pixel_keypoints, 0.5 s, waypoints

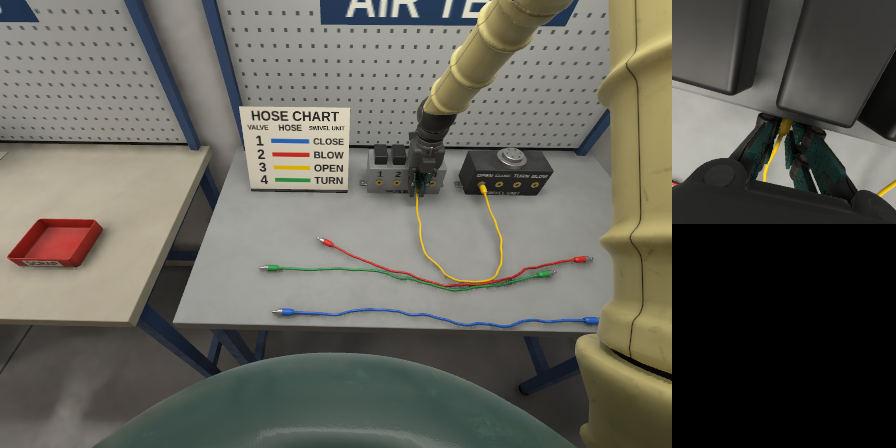R 231 -107 881, 0 64 77, 100 2 -2, 15. Base. Camera 1523, 0 -63 -77

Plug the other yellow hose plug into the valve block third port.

R588393499569443500588443499 B500500500
